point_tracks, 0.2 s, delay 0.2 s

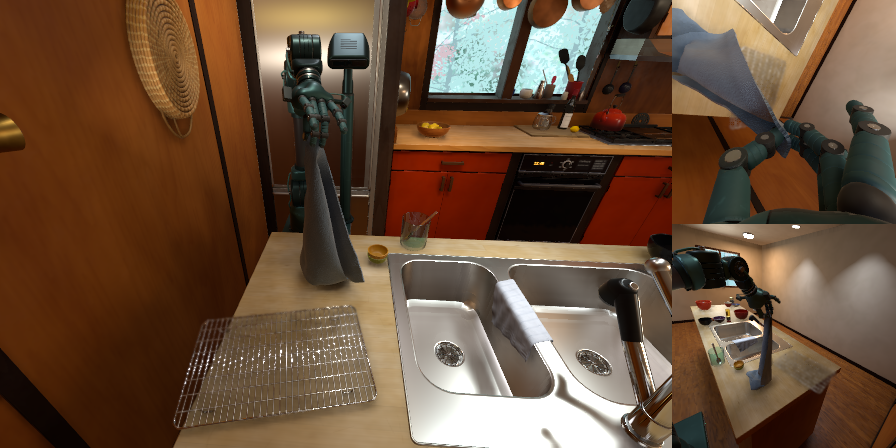R -47 -192 701, 12 97 -20, 42 -23 -88, 0, tips 0 -9 142, 35 78 145, 12 7 145, -12 9 146, -35 77 145. Camera 1552, 0 -85 -52
0: (309.6, 95.5, 0.725)
1: (313.3, 143.1, 0.710)
2: (316.3, 139.1, 0.693)
3: (0.000, -0.009, 0.142)
4: (0.035, 0.078, 0.145)
5: (0.012, 0.007, 0.145)
6: (-0.012, 0.009, 0.146)
7: (-0.035, 0.077, 0.145)

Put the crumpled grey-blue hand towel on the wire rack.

0: (293.4, 128.3, 0.703)
1: (293.8, 179.2, 0.697)
2: (296.3, 176.8, 0.679)
3: (0.000, 0.000, 0.139)
4: (0.035, 0.077, 0.146)
5: (0.012, 0.001, 0.142)
6: (-0.012, 0.001, 0.142)
7: (-0.035, 0.077, 0.146)
